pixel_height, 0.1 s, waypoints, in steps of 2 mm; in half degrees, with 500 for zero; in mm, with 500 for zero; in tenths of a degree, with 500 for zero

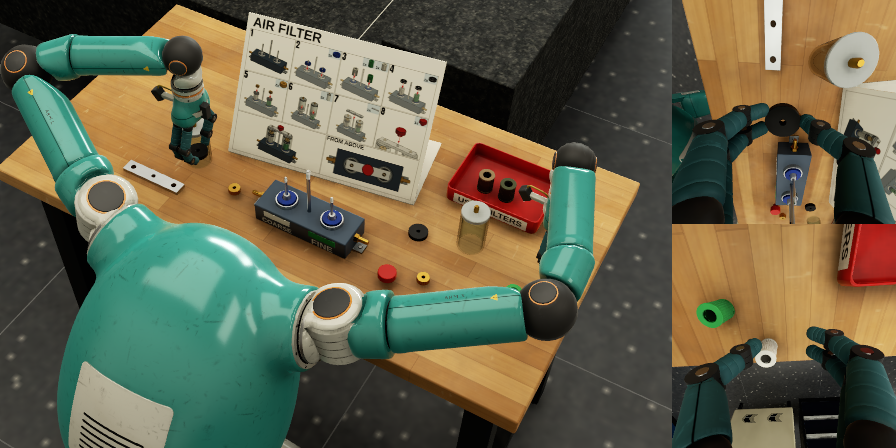R 404 1416 1117, 0 100 0, 51 -1 86, 49, tips 0 -34 145, 12 33 147, -12 33 147. L -273 1368 1334, 0 100 0, 50 0 87, 33, tips 0 25 145, 12 -24 146, -12 -25 146. Base. Camera 2337, 0 77 64, 100 0 0

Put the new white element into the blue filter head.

R563268460500499500501t500500500i500500500m500501500 L197147485500500500485t500492498i500505499m500508498 B500499501
